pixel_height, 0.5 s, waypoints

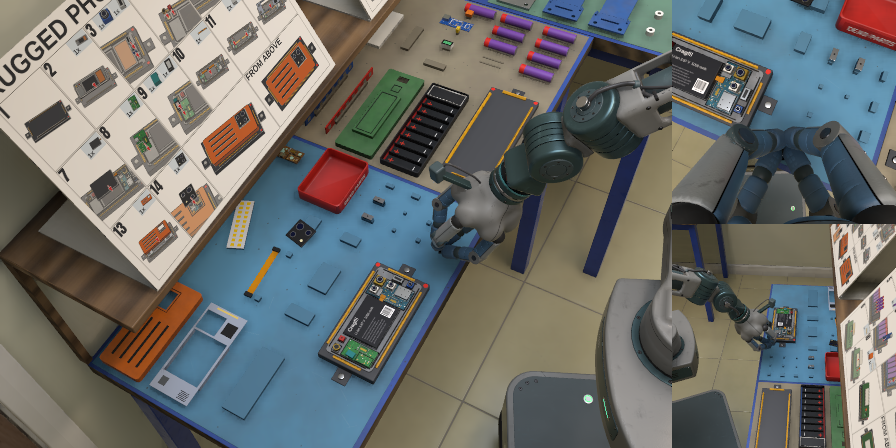R 92 998 681, -50 86 6, 70 36 62, 1, tips 0 -8 158, 11 0 158, 0 12 157, -16 0 158. Base. Camera 1061, -6 81 58, 100 8 0

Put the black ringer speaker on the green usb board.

R380318068500540499499t500508496i490500494m500492495r512500495
